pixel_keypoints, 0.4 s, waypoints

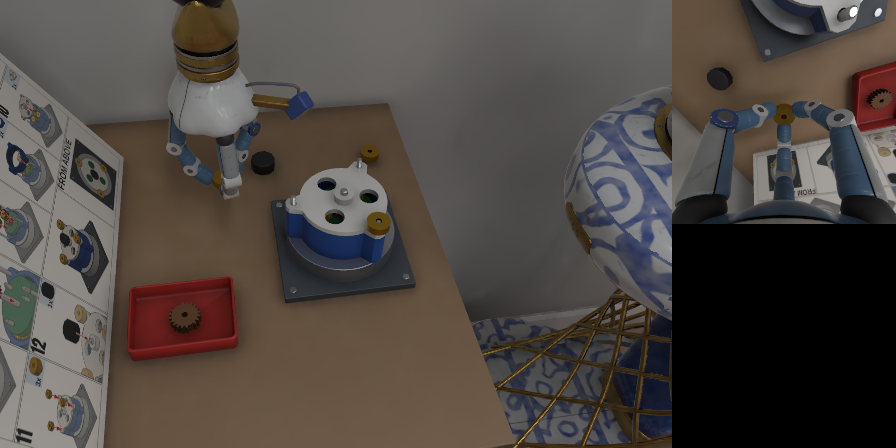R -132 -56 695, -6 65 76, -60 58 -55, 20, tips 0 -19 146, 16 9 146, -14 8 146. Base. Camera 565, 5 -66 -75

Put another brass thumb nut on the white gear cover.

R392270446399396449402418457t500510496i487493493m513492493 B500500500
